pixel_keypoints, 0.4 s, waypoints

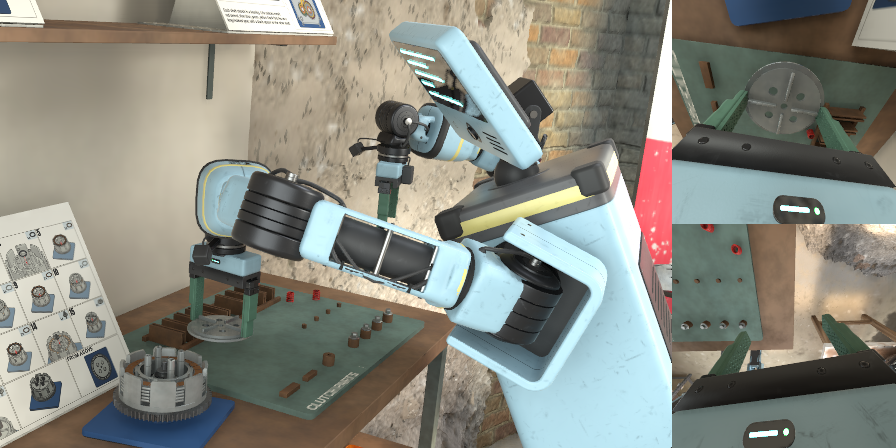R 107 -15 1843, -9 97 23, 23 -21 95, 100. L -187 158 1426, -9 97 24, -84 -20 50, 95. Base. Camera 602, 9 -97 -24

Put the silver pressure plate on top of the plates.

R555405500 L378511462347610459401632467 B500500500
